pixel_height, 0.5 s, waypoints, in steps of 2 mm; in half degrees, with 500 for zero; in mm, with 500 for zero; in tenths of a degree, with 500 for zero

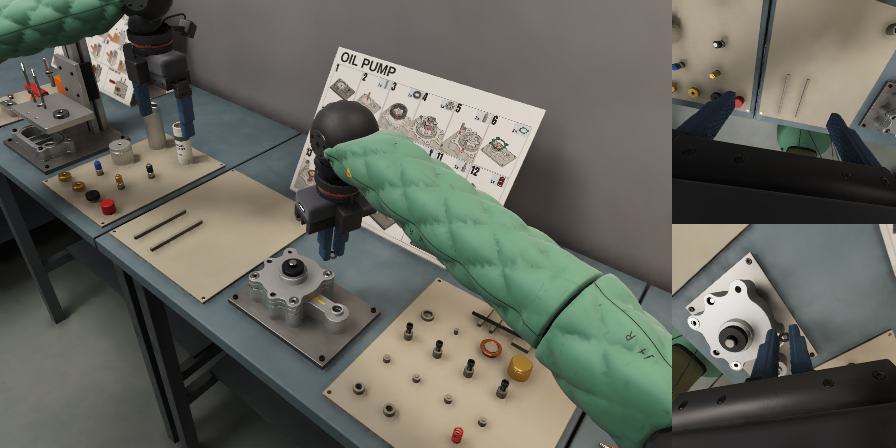R 8 516 608, -6 99 10, 87 0 49, 13. L -283 408 818, -1 100 0, 77 0 -64, 110. Base. Camera 1388, 2 61 79, 100 -3 0

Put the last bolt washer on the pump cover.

R290237432489498494497 L165116491500500500500 B500500500
